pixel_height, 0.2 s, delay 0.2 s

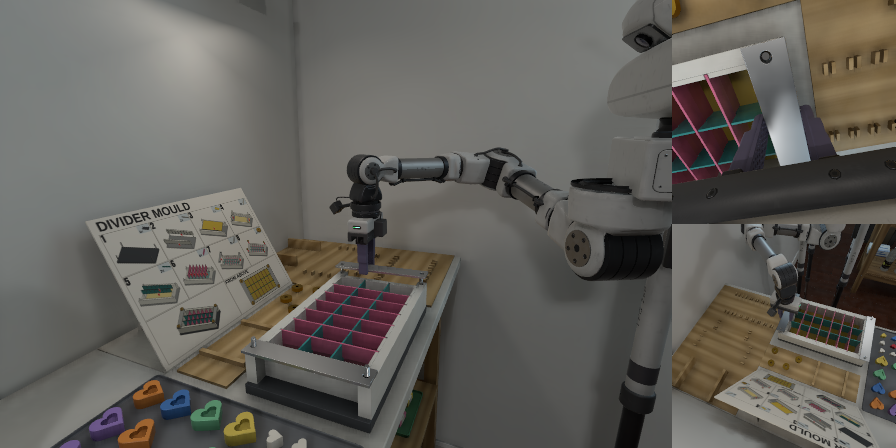R 64 302 809, 1 100 0, 42 -1 91, 35. Base. Camera 397, -1 24 97, 100 3 0

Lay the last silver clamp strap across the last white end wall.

R366266092500500501465
